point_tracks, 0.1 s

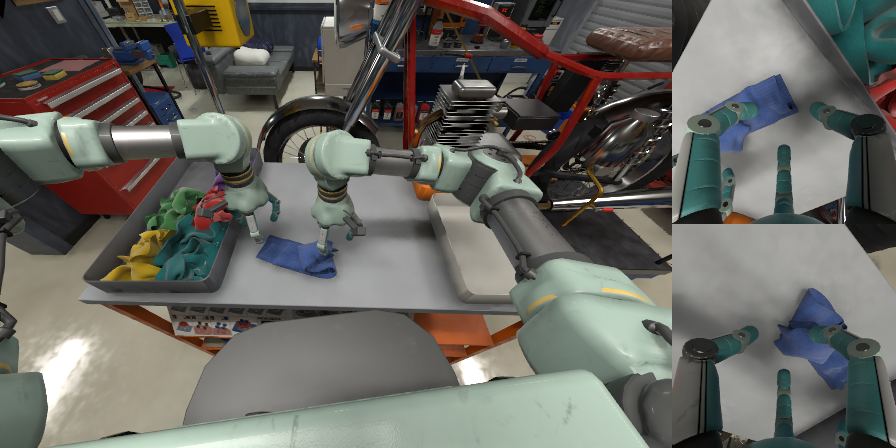R -7 34 573, 0 65 76, -99 9 -8, 66, tips 0 -41 147, 35 20 147, -36 20 147. L -195 4 571, 0 64 77, -96 -20 17, 66, tips 0 41 147, 35 -21 146, -35 -20 147. Base. Head -7 50. Camera 1418, 0 -64 -77
0: (331.6, 203.0, 0.481)
1: (348.7, 235.0, 0.576)
2: (315.2, 238.0, 0.570)
3: (0.000, -0.041, 0.147)
4: (0.035, 0.020, 0.147)
5: (-0.036, 0.020, 0.147)
10: (243.7, 189.0, 0.479)
11: (243.2, 221.3, 0.578)
12: (273.8, 228.2, 0.564)
13: (0.000, 0.041, 0.147)
14: (0.035, -0.021, 0.146)
15: (-0.035, -0.020, 0.147)
base: (0.000, 0.000, 0.000)
head: (-0.115, 0.868)

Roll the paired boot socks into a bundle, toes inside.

0: (329.3, 206.2, 0.498)
1: (343.2, 237.1, 0.592)
2: (316.8, 239.5, 0.587)
3: (0.000, -0.031, 0.145)
4: (0.024, 0.014, 0.145)
5: (-0.025, 0.014, 0.145)
10: (243.7, 189.0, 0.479)
11: (243.2, 221.3, 0.578)
12: (273.9, 228.2, 0.564)
